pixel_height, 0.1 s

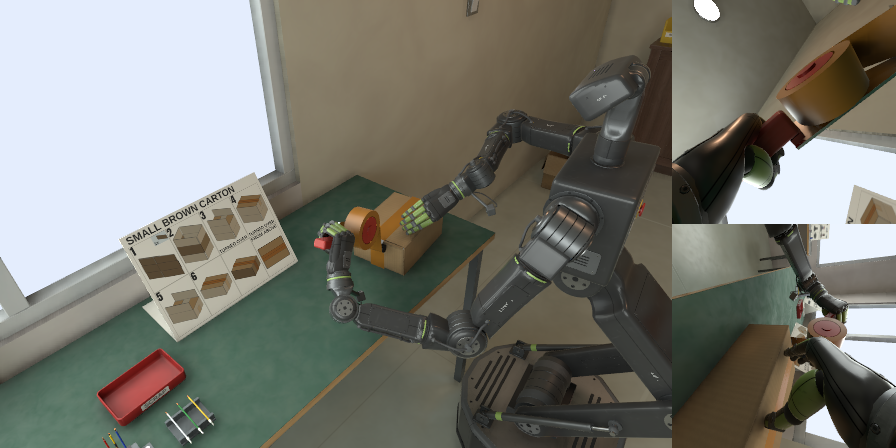R 191 826 1143, -60 70 39, -59 -5 -81, 94, tips 11 -6 123, 21 103 125, 4 103 125, -12 103 121, -28 102 104. L -76 705 981, -61 -27 74, -65 71 -27, 0, tips 4 -53 104, 19 -32 75, 6 -34 74, -9 -27 72, -20 -29 72. Base. Camera 942, -4 58 81, 100 6 0

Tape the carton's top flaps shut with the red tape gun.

R416222107499500499501t507501501i504507497m500500500r500500500l500500500 L322223238509497495500t509482485i500499498m500501496r500500496l503500495 B500500500
